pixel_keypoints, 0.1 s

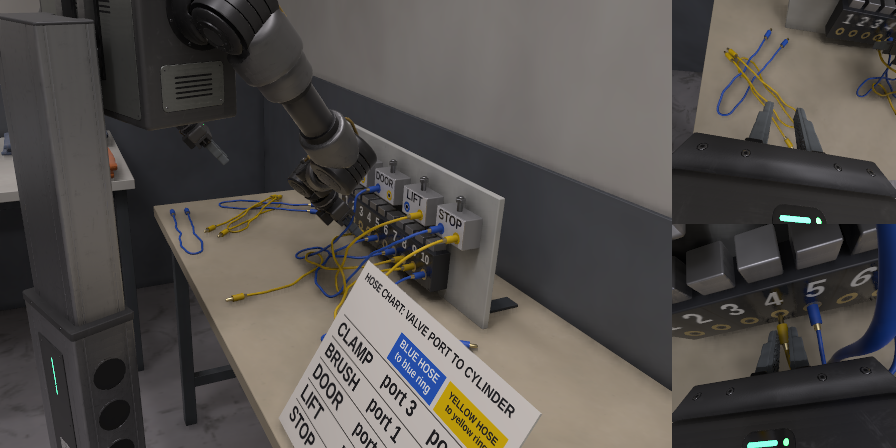R 50 17 1632, 57 62 54, 41 35 -84, 14. L -313 -183 1757, 60 66 45, 27 37 -89, 30. Base. Camera 687, 3 -93 -37

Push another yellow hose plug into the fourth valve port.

R494463502518506498522510505 L357353500 B500500500
